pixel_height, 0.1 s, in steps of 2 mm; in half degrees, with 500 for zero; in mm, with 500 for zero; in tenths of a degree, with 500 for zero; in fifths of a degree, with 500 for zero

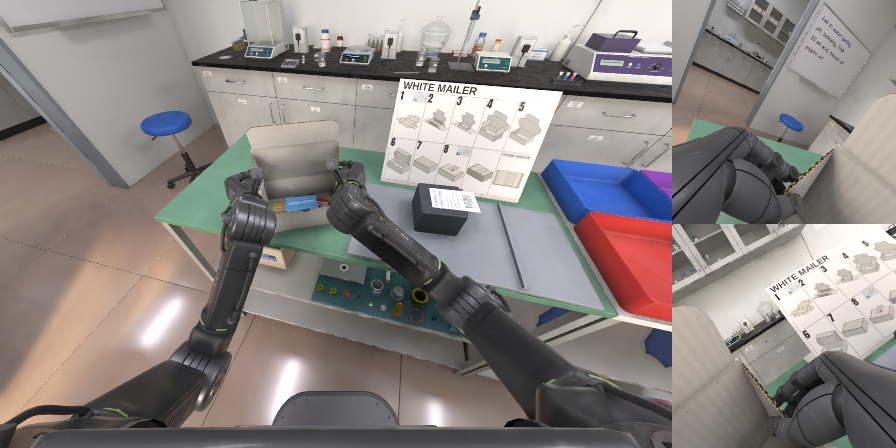R 4 332 489, -56 31 77, 81 0 59, 5, tips 13 32 104, 19 51 107, 2 49 106, -11 43 102, -23 46 92. L -196 330 448, 24 30 92, 97 0 -25, 2, tips 13 -31 104, 25 -45 106, 4 -44 105, -10 -41 103, -23 -48 91. Base. Head 0 48. Camera 1271, 0 74 67, 100 0 0

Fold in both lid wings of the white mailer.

R335169468499498500495t501508497i499487495m502491495r500500500l500501500 L257177469499503500498t502490497i491516494m500502498r500502498l500501499 B500500500 E499500
